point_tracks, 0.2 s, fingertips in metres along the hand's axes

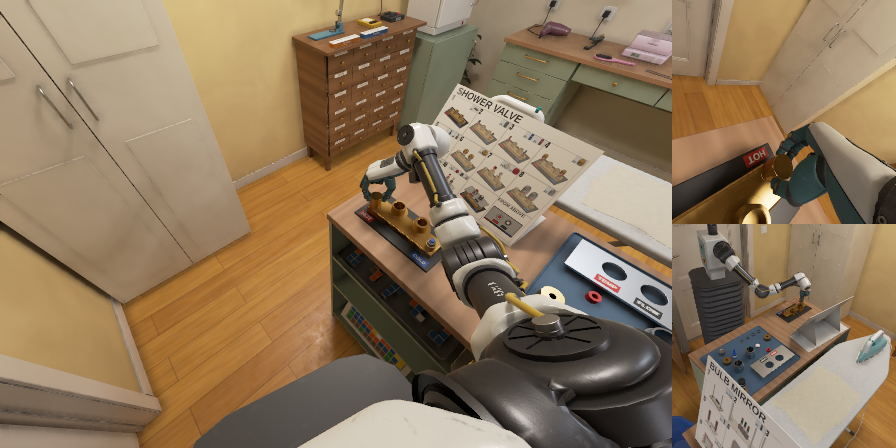R 120 -80 808, 0 63 77, -96 -21 18, 27, tips 14 25 124, 24 67 126, 6 67 125, -10 40 62, -21 39 56. Base. Head -25 50. Camera 642, 0 -63 -77
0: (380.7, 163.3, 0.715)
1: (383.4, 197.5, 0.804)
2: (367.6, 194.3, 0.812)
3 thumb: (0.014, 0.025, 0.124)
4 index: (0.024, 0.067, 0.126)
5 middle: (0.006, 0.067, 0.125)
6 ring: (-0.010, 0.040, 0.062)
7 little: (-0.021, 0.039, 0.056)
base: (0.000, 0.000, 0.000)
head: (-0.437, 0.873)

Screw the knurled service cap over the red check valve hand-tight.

0: (380.8, 163.4, 0.715)
1: (379.9, 198.7, 0.801)
2: (371.2, 193.4, 0.815)
3 thumb: (0.018, 0.056, 0.113)
4 index: (0.022, 0.051, 0.121)
5 middle: (0.005, 0.052, 0.120)
6 ring: (-0.010, 0.040, 0.059)
7 little: (-0.020, 0.040, 0.055)
head: (-0.435, 0.873)
